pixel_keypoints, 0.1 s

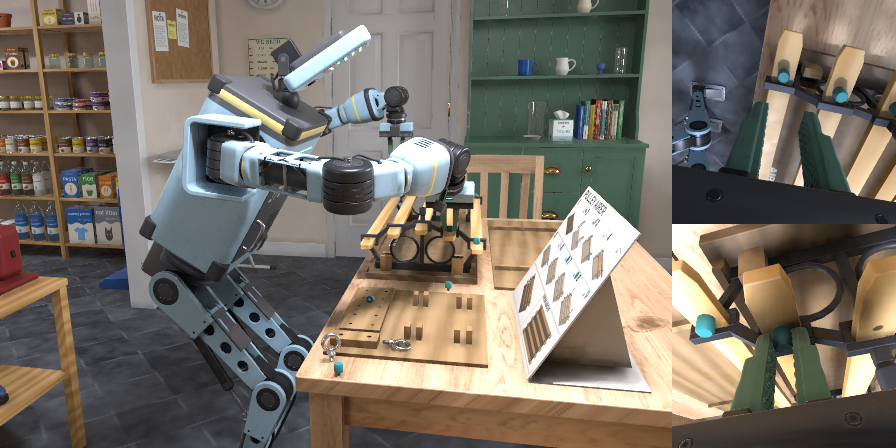R 280 1 1477, 13 72 68, -98 -3 22, 15. L 208 -228 2072, 2 97 23, 98 3 -22, 26. Base. Camera 1250, -2 -97 -23

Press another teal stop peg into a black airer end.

R612442500616499501608498499 L559348500 B500500500
